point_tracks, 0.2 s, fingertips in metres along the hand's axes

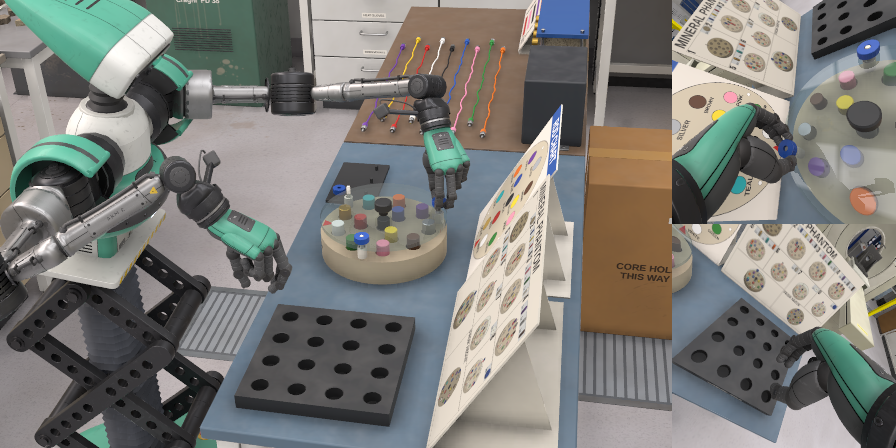R -122 91 1524, 5 86 51, 98 5 -19, 31, tips 15 24 124, 23 70 125, 6 70 125, -10 40 66, -22 39 59. L 202 -48 1885, 5 85 52, -27 -49 83, 19, tips 15 -30 124, 24 -64 125, 6 -64 125, -10 -41 57, -22 -41 52. Base. Camera 1039, -5 -85 -52
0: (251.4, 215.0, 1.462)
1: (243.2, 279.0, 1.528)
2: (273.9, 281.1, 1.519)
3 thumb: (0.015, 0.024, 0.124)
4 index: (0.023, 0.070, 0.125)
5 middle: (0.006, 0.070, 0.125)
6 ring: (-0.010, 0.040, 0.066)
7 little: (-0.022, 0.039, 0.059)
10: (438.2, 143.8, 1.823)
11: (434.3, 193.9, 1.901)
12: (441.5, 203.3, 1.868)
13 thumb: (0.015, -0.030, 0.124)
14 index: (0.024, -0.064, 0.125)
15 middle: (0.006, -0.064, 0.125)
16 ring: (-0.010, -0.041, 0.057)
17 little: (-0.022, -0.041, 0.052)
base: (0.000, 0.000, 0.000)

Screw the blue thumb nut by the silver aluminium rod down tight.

0: (251.2, 215.1, 1.462)
1: (243.2, 279.1, 1.528)
2: (273.7, 281.2, 1.519)
4 index: (0.023, 0.069, 0.125)
10: (437.7, 144.3, 1.822)
11: (436.6, 195.8, 1.895)
12: (438.4, 202.2, 1.874)
13 thumb: (0.015, -0.036, 0.122)
14 index: (0.024, -0.061, 0.124)
15 middle: (0.006, -0.061, 0.124)
17 little: (-0.021, -0.041, 0.052)
